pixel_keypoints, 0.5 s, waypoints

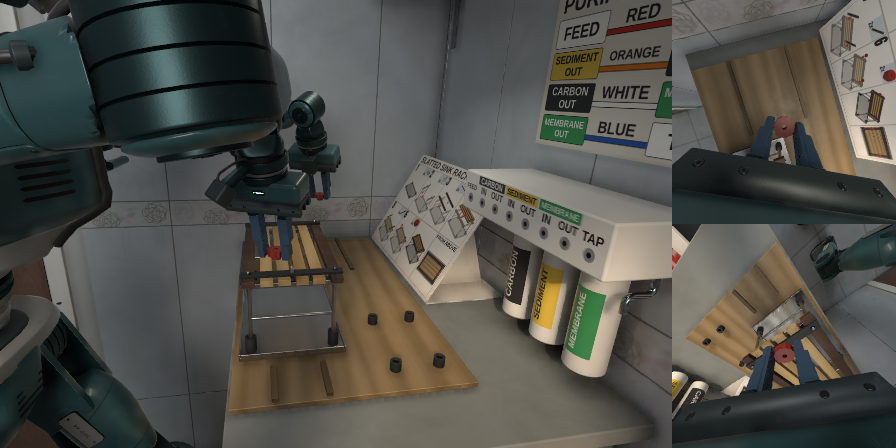R -92 38 604, 4 85 52, -97 -10 24, 27. L -39 -75 966, 10 79 61, 95 11 -30, 27. Base. Camera 432, 3 -95 -31

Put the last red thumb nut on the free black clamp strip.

R452433550461537557448536537 L447391398456464414447464400 B500500500
